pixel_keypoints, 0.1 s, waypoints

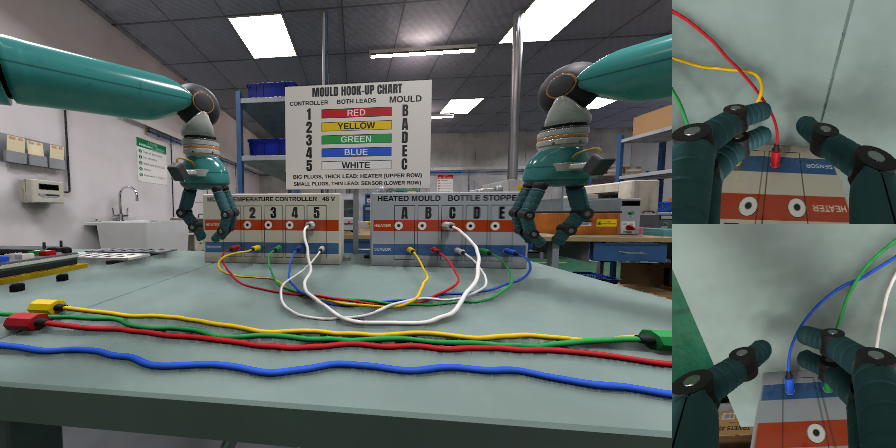R 368 22 391, 2 98 17, -99 0 11, 20, tips 0 -19 145, 12 18 146, -12 18 147. L -252 18 448, -1 98 18, -100 -2 6, 20, tips 0 19 145, 12 -18 147, -12 -18 147. Base. Camera 124, 0 -100 -5

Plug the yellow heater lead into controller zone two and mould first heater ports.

R729407450736519439702518460t500499500i500499500m500500500 L358417458350512450375512466t500501500i500500500m500500500 B500500500
